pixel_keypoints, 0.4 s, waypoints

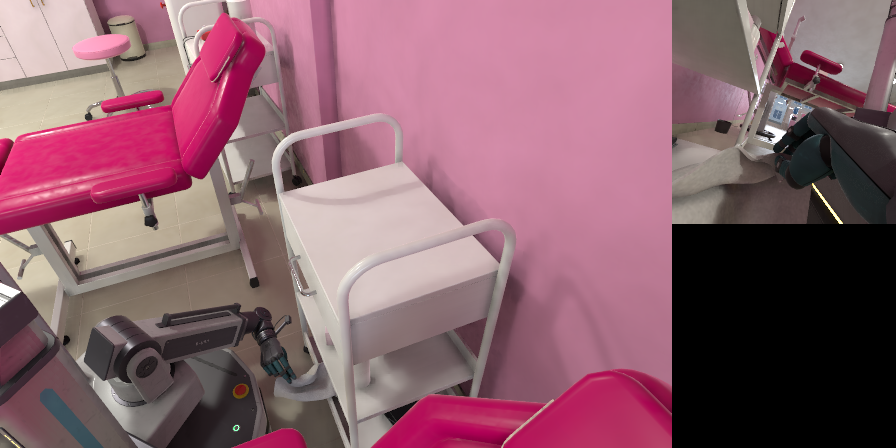R -138 469 1377, 55 83 -10, -1 -11 -99, 0, tips 15 43 119, 25 59 122, 6 58 123, -8 29 64, -17 31 56. Camera 1453, -7 -77 -63

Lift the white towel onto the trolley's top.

R431671508451720505450721512t503511496i498491497m499490495r500500499l500500501
